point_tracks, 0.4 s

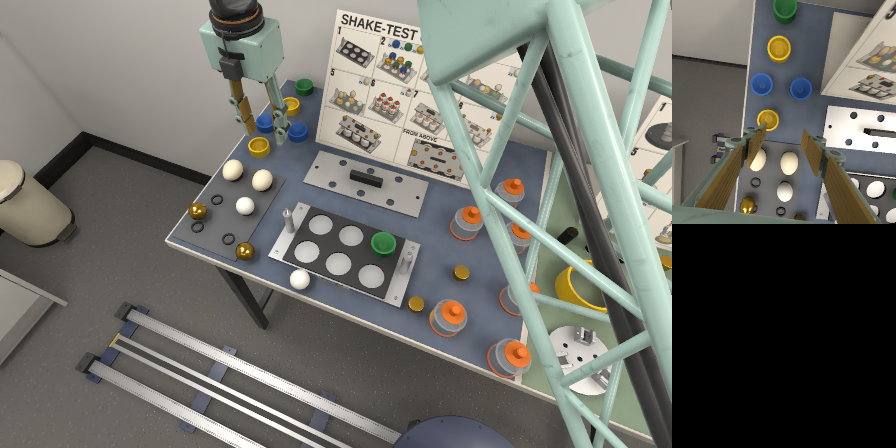R -164 -218 815, 1 53 85, 92 32 -21, 70. Base. Camera 680, 0 -52 -86
0: (252.6, 83.1, 0.713)
1: (246.7, 122.9, 0.824)
2: (281.1, 133.3, 0.805)
base: (0.000, 0.000, 0.000)

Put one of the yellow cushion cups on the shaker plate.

0: (243.4, 89.9, 0.754)
1: (238.3, 126.2, 0.866)
2: (270.9, 136.6, 0.848)
